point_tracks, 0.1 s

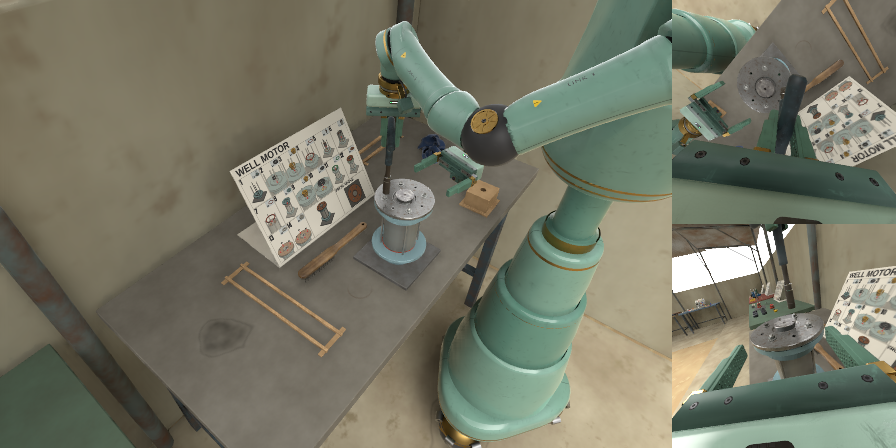R 253 -116 1132, -82 43 -37, -56 -58 59, 110. L 121 -186 977, 2 71 70, -100 -6 8, 17. Base. Camera 952, -1 -71 -70
0: (466.4, 160.7, 1.176)
1: (451.4, 191.7, 1.093)
2: (416.3, 165.6, 1.170)
10: (393.7, 89.5, 0.893)
11: (381.1, 139.0, 0.979)
12: (397.9, 139.7, 0.976)
base: (0.000, 0.000, 0.000)

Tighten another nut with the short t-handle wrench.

0: (466.5, 160.7, 1.176)
1: (451.5, 191.7, 1.093)
2: (416.3, 165.6, 1.170)
10: (392.1, 89.1, 0.893)
11: (383.7, 139.7, 0.976)
12: (392.4, 138.3, 0.979)
